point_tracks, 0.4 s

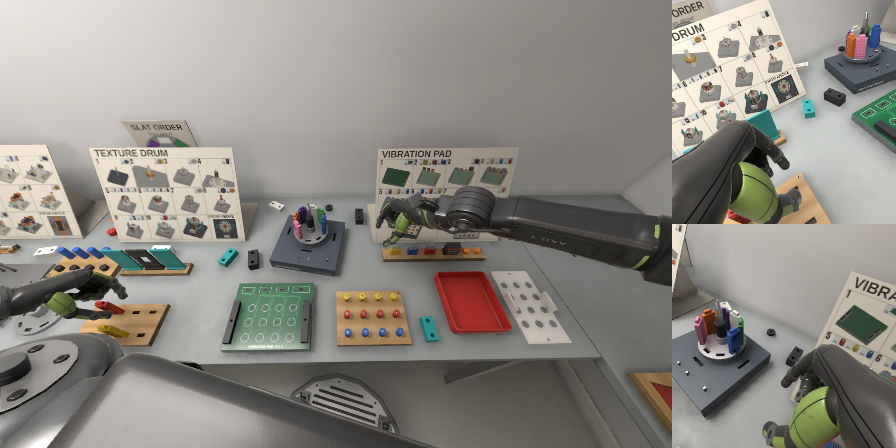R 121 23 575, -41 66 63, -18 -74 65, 28, tips 15 17 124, 15 77 125, 6 43 74, -10 40 66, -21 39 59. L -481 172 482, 37 65 66, -14 74 -65, 14, tips 15 -26 124, 15 -67 125, 7 -44 75, -10 -41 66, -21 -40 59. Base. Camera 611, 0 -66 -75
0: (411.6, 198.0, 0.499)
1: (385.2, 239.3, 0.560)
2: (379.2, 225.0, 0.591)
3: (0.015, 0.017, 0.124)
4: (0.015, 0.077, 0.125)
5: (0.006, 0.043, 0.074)
6: (-0.010, 0.040, 0.066)
7: (-0.021, 0.039, 0.059)
10: (43.1, 275.2, 0.403)
11: (105.4, 310.9, 0.471)
12: (117.9, 295.3, 0.494)
13: (0.015, -0.026, 0.124)
14: (0.015, -0.067, 0.125)
15: (0.007, -0.044, 0.075)
16: (-0.010, -0.041, 0.066)
17: (-0.021, -0.040, 0.059)
base: (0.000, 0.000, 0.000)

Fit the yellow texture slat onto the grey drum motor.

0: (411.6, 198.1, 0.499)
1: (385.2, 239.4, 0.560)
2: (379.2, 225.1, 0.591)
4: (0.015, 0.076, 0.125)
10: (9.7, 295.6, 0.393)
11: (81.8, 325.8, 0.465)
12: (93.5, 309.3, 0.488)
15: (0.007, -0.043, 0.074)
16: (-0.010, -0.041, 0.065)
